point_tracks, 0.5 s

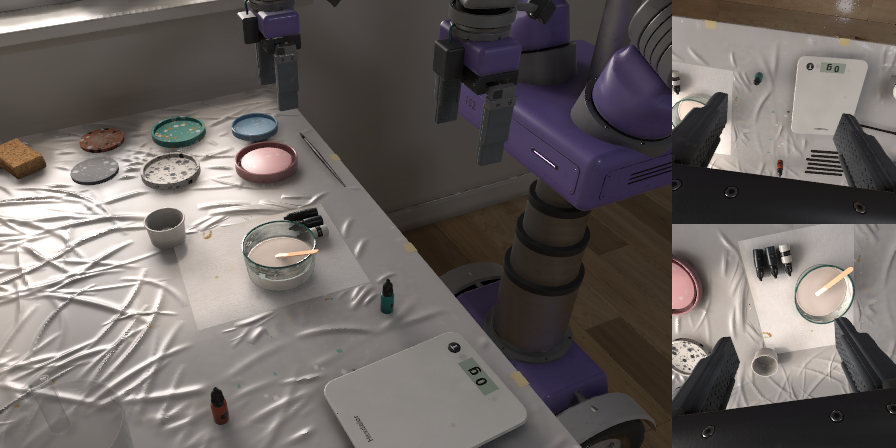R -86 -201 940, 1 80 60, 37 55 -75, 85. L 156 -110 755, 1 79 62, 34 57 -74, 94. Camera 704, -1 -79 -62
0: (270.7, 5.6, 0.868)
1: (266.6, 73.7, 0.979)
2: (288.0, 101.5, 0.900)
10: (478.6, 32.5, 0.681)
11: (491.2, 154.2, 0.712)
12: (443.5, 109.5, 0.797)

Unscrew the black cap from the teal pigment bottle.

0: (320.4, 65.4, 0.931)
1: (330.1, 143.8, 1.002)
2: (312.7, 150.9, 0.916)
10: (452.7, 78.3, 0.719)
11: (432.0, 184.9, 0.763)
12: (453.8, 151.2, 0.823)
